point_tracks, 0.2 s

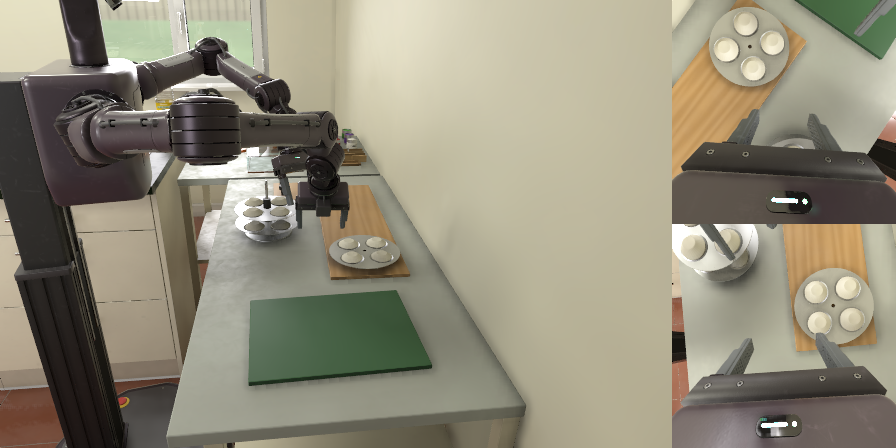R -35 -3 1140, -6 61 79, 100 0 8, 90. L -90 -70 1294, 23 97 7, -80 23 -55, 70. Base. Camera 1474, 1 -91 -42
0: (322.4, 187.9, 1.045)
1: (297.0, 221.6, 1.135)
2: (343.3, 221.5, 1.144)
10: (291.1, 153.4, 1.286)
11: (287.5, 200.4, 1.269)
12: (315.5, 193.7, 1.318)
base: (0.000, 0.000, 0.000)

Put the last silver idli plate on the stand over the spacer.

0: (341.4, 196.6, 1.063)
1: (316.2, 233.4, 1.146)
2: (362.3, 234.1, 1.150)
10: (309.1, 162.8, 1.289)
11: (302.7, 210.6, 1.280)
12: (332.1, 202.3, 1.337)
